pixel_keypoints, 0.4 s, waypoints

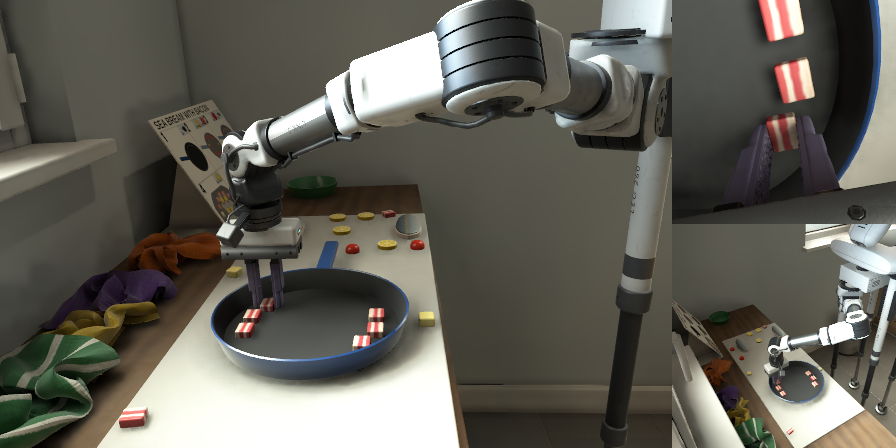R -102 113 820, 6 95 31, -99 3 12, 20. Base. Camera 391, -6 -95 -31

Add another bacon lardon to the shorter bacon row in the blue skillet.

R423499500450610499414611501 B500500500
